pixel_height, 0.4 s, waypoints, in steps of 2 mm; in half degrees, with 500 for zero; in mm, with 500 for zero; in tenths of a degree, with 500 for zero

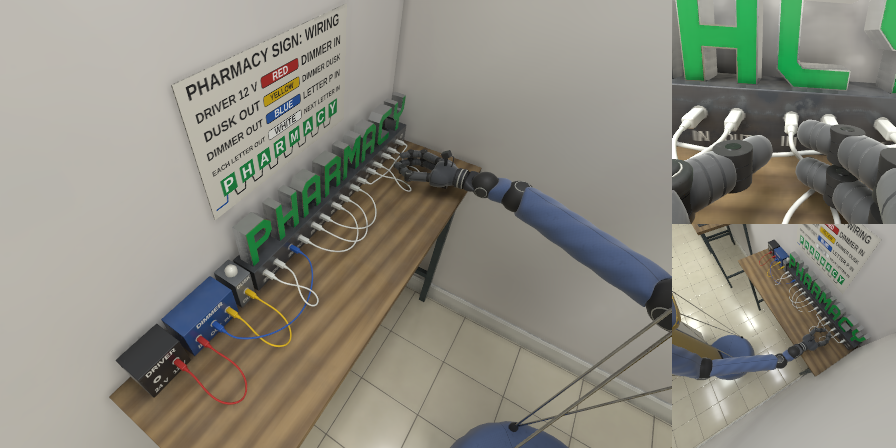R 224 739 987, -82 12 55, 56 0 83, 17, tips 0 -20 176, 15 19 178, -15 20 179. Base. Camera 1608, 1 72 69, 100 -1 0

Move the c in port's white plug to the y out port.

R403161437503500497499t500502500i500498500m500496499 B500500500
